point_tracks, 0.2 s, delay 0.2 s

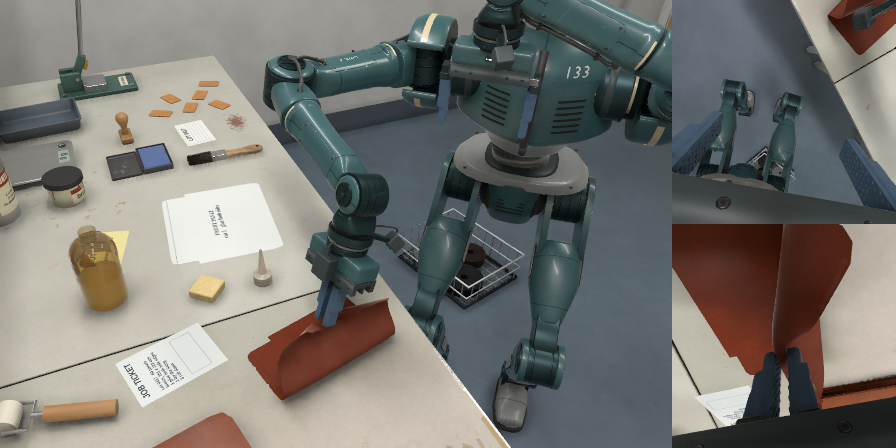R -15 142 923, -25 88 39, 63 46 -63, 9. L 222 -155 896, -1 80 60, -94 -22 27, 110. Camera 1508, 1 -80 -60
0: (345.3, 247.4, 0.876)
1: (319.7, 308.9, 0.932)
2: (331.0, 319.2, 0.913)
10: (494.7, 43.3, 0.824)
11: (439.0, 113.6, 0.914)
12: (524.9, 128.2, 0.879)

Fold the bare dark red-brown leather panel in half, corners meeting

0: (324.1, 241.4, 0.920)
1: (300.9, 300.2, 0.977)
2: (311.0, 309.7, 0.959)
10: (494.7, 43.4, 0.824)
11: (439.0, 113.7, 0.914)
12: (524.9, 128.3, 0.879)
